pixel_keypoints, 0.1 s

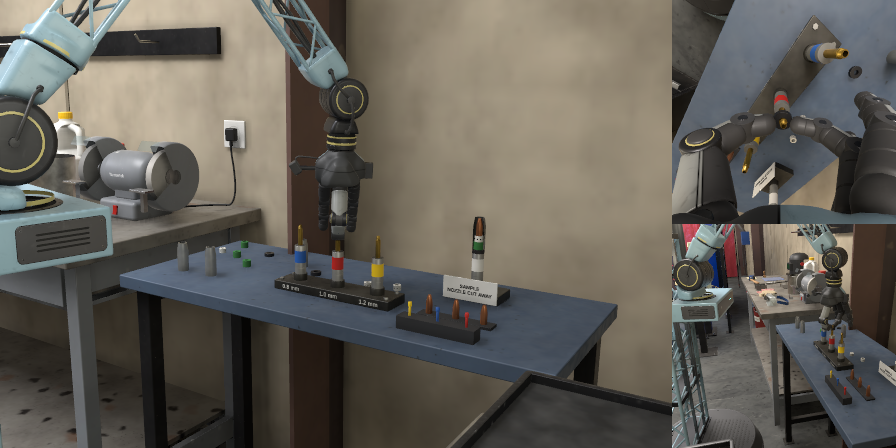R 3 22 1456, -4 97 26, 0 -26 97, 16, tips 0 -22 158, 30 95 176, 0 17 160, -30 95 177. Camera 449, 0 -98 -20

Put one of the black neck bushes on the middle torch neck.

R503433501501520505501516496t500503498i500500500m500493496r500500500
